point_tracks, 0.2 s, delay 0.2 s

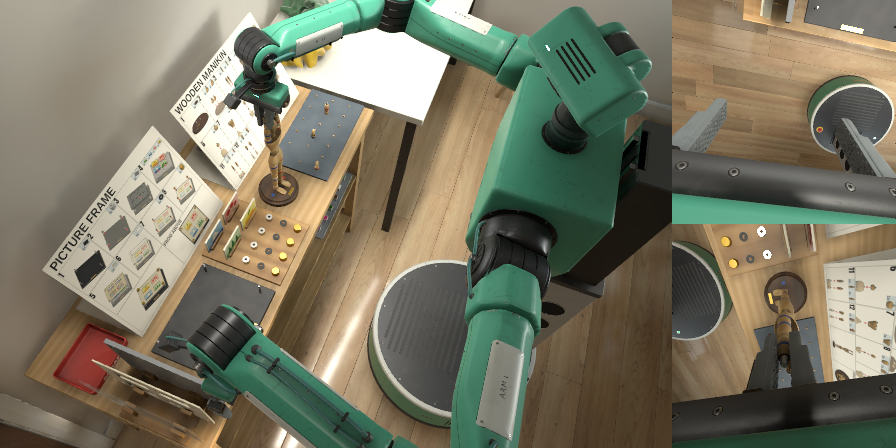R -164 -239 1206, -4 50 86, -91 -38 18, 12. L -159 258 868, -4 50 87, 36 -80 48, 110. Base. Camera 1252, 4 -50 -86
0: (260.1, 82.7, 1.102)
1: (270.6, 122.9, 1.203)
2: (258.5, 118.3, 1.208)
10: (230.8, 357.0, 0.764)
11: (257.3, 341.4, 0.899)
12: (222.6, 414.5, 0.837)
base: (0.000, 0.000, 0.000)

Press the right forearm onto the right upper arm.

0: (260.4, 83.1, 1.103)
1: (273.7, 124.3, 1.202)
2: (256.0, 117.5, 1.211)
10: (231.0, 356.9, 0.764)
11: (257.4, 341.4, 0.899)
12: (222.6, 414.5, 0.837)
